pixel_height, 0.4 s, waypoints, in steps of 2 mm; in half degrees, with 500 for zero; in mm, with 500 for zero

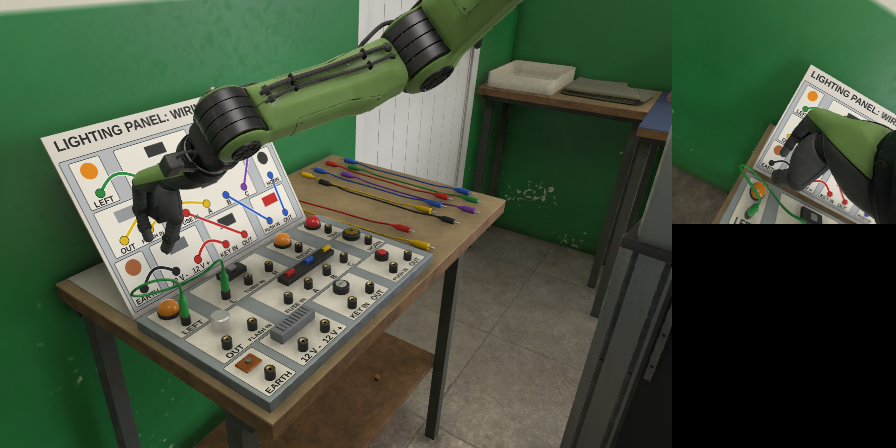R -245 357 629, -17 98 -3, -80 -12 59, 12, tips 15 28 125, 16 66 126, 6 44 74, -10 40 66. Camera 1332, 0 47 88, 100 -1 0

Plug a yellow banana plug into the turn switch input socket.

R162230489510523478501t500499500i499500500m500500500r499500500
